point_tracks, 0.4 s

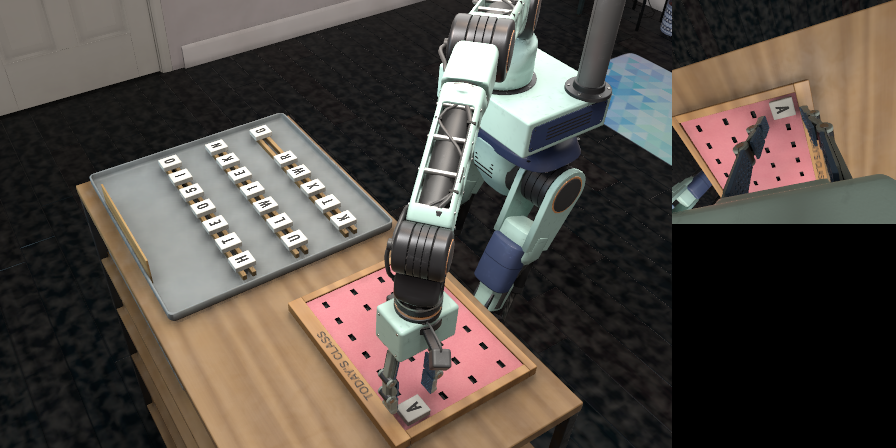R 110 244 1074, 1 75 66, -85 35 -38, 58. Base. Camera 957, -1 -75 -66
0: (414.1, 335.1, 0.995)
1: (430.4, 376.6, 1.089)
2: (387.7, 399.5, 1.059)
base: (0.000, 0.000, 0.000)

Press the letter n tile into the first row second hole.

0: (378.5, 286.3, 1.047)
1: (397.2, 329.8, 1.140)
2: (355.4, 350.5, 1.111)
